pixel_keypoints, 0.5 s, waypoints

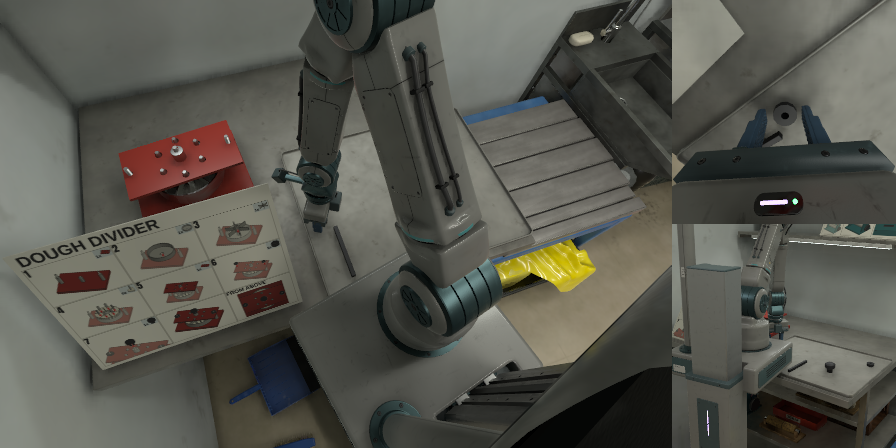R -36 -14 875, -3 43 90, 21 -88 43, 46. Base. Camera 809, 2 -43 -90

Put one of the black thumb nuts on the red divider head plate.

R483453504481510504487474504 B500500500
